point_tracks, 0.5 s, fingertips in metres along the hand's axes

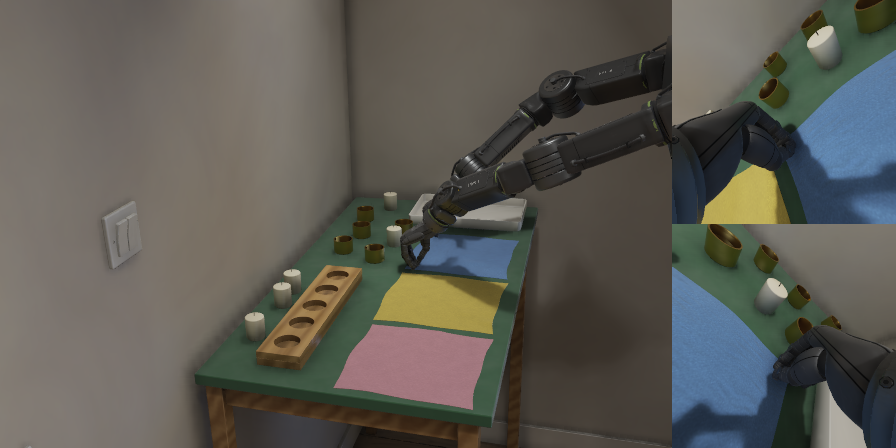R 265 24 2020, 4 94 35, -95 -8 32, 0, tips 13 35 105, 17 45 106, 3 39 105, -11 38 102, -23 40 92. L 194 94 1839, 4 94 35, 95 7 -31, 0, tips 13 -35 102, 18 -41 105, 5 -38 104, -10 -38 103, -23 -40 91. Base. Camera 749, -5 -94 -35
0: (433.6, 189.5, 1.978)
1: (437.1, 232.1, 2.017)
2: (429.8, 231.5, 2.023)
3 thumb: (0.013, 0.035, 0.105)
4 index: (0.017, 0.045, 0.106)
5 middle: (0.003, 0.039, 0.105)
6 ring: (-0.011, 0.038, 0.102)
7 little: (-0.023, 0.040, 0.092)
10: (413.7, 215.5, 1.797)
11: (418.0, 261.9, 1.836)
12: (410.0, 261.2, 1.842)
13 thumb: (0.013, -0.035, 0.102)
14 index: (0.018, -0.041, 0.105)
15 middle: (0.005, -0.038, 0.104)
16 ring: (-0.010, -0.038, 0.103)
17 little: (-0.023, -0.040, 0.091)
base: (0.000, 0.000, 0.000)

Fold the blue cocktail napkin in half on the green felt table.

0: (433.9, 185.5, 1.974)
1: (437.5, 228.4, 2.012)
2: (430.1, 227.8, 2.019)
3 thumb: (0.016, 0.062, 0.094)
4 index: (0.016, 0.029, 0.100)
5 middle: (0.004, 0.032, 0.102)
6 ring: (-0.011, 0.039, 0.103)
7 little: (-0.023, 0.040, 0.091)
10: (415.2, 210.3, 1.791)
11: (419.6, 256.9, 1.830)
12: (411.5, 256.2, 1.836)
13 thumb: (0.014, -0.050, 0.098)
14 index: (0.017, -0.033, 0.102)
15 middle: (0.003, -0.038, 0.103)
16 ring: (-0.010, -0.042, 0.103)
17 little: (-0.023, -0.044, 0.091)
